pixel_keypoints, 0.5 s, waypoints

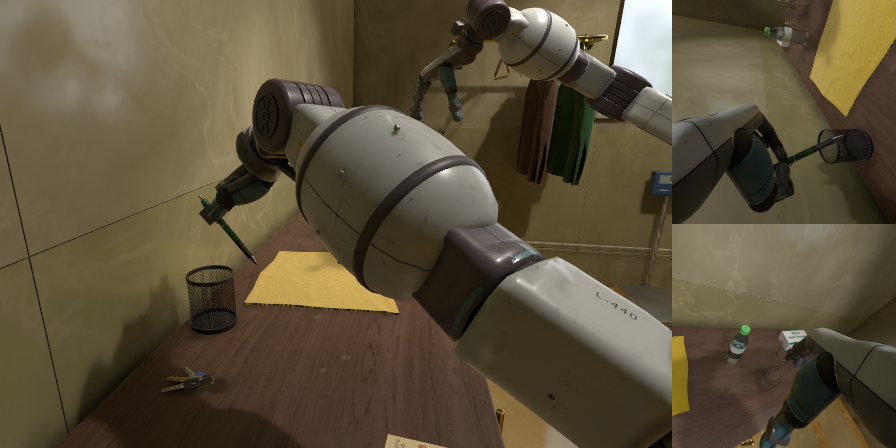R 259 -286 1076, 0 96 28, -57 -23 79, 119, tips 21 -14 152, 30 130 154, 6 130 155. L -195 -16 643, -77 58 25, -5 35 -94, 0, tips 24 -40 133, 28 -63 135, 9 -55 79. Camera 387, 0 -96 -28

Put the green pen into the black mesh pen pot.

R601262500 L427432568356450557364445562t501490496i501508496m500500500
